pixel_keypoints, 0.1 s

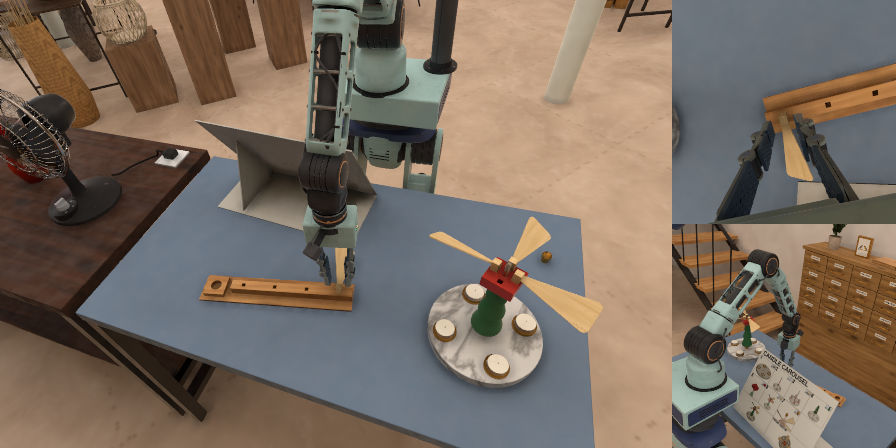R 4 112 847, 8 71 70, -99 -3 15, 32. Base. Camera 771, -9 -68 -73

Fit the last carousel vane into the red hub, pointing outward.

R496528515511584514491582513
